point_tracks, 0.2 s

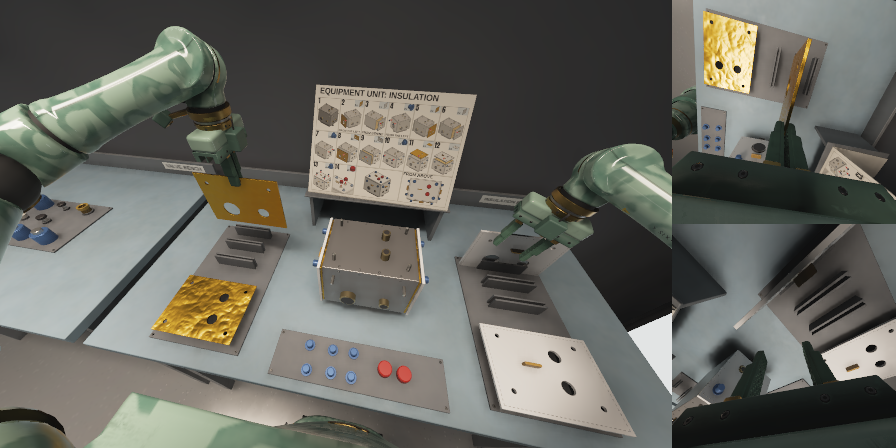R 401 54 511, -22 66 71, 78 56 -28, 50. L -220 -99 494, -1 69 73, 18 -71 68, 3. Base. Camera 574, 0 -70 -71
0: (560.5, 209.3, 0.425)
1: (496.0, 237.6, 0.521)
2: (526.5, 255.7, 0.502)
10: (214.1, 123.3, 0.407)
11: (237.5, 175.3, 0.502)
12: (232.5, 181.3, 0.486)
base: (0.000, 0.000, 0.000)

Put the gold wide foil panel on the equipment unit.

0: (571.1, 198.2, 0.434)
1: (511.6, 233.5, 0.526)
2: (544.6, 243.1, 0.513)
10: (213.6, 118.9, 0.353)
11: (239.5, 179.1, 0.445)
12: (234.7, 185.0, 0.432)
